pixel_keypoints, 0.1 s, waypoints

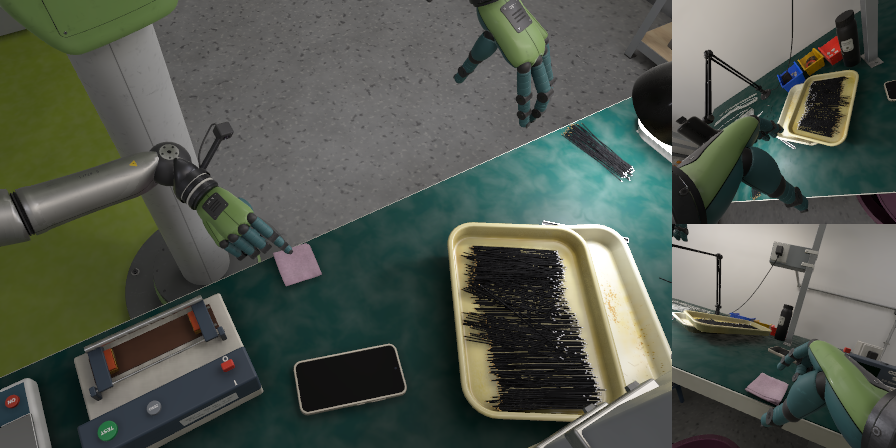R -101 34 852, 64 58 51, 40 31 -86, 49, tips 16 -4 125, 23 75 128, 6 44 74, -10 41 66, -21 39 60. L 226 -183 729, -2 53 85, -71 -60 36, 96, tips 15 12 123, 21 -106 124, 4 -106 125, -13 -107 122, -28 -104 102. Camera 783, 2 -53 -85

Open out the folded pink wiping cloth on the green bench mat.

R386466500434521496445539504t500500500i498482497m500500500r500500500l500500500
